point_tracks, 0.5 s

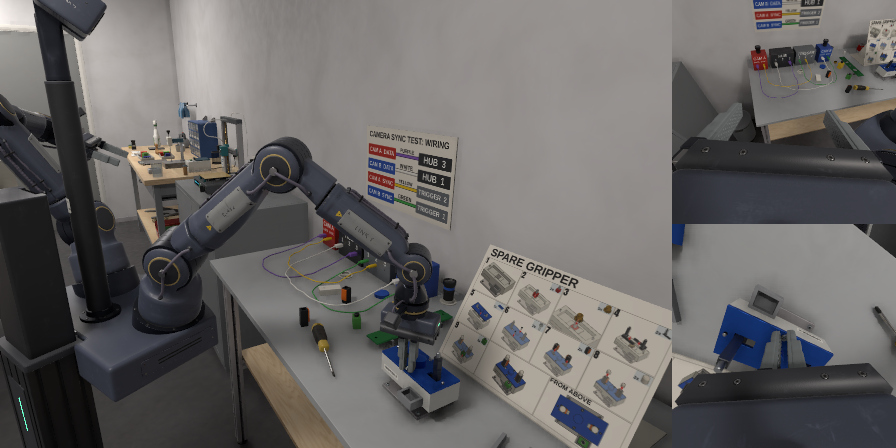R 148 290 898, -1 95 30, -88 -15 44, 8. L -677 -207 1357, 87 35 34, 22 35 -91, 110. Base. Camera 1497, 0 -95 -30
0: (409.8, 311.2, 0.862)
1: (412.9, 364.9, 0.892)
2: (400.0, 361.0, 0.904)
10: (77.4, 140.9, 1.316)
11: (113.7, 161.2, 1.298)
12: (123.4, 152.6, 1.416)
base: (0.000, 0.000, 0.000)

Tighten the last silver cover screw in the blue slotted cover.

0: (409.7, 311.6, 0.862)
1: (409.0, 365.9, 0.890)
2: (403.7, 360.5, 0.907)
10: (77.4, 140.9, 1.316)
11: (113.7, 161.2, 1.298)
12: (123.3, 152.6, 1.417)
